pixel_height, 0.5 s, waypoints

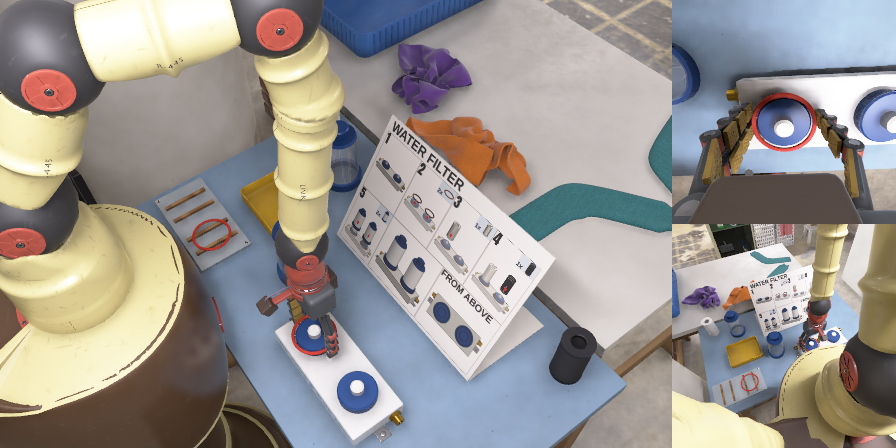R -104 1076 586, 0 100 0, 56 0 -83, 83. Camera 1134, -5 79 61, 100 6 0

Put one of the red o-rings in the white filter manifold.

R317332051500500500513
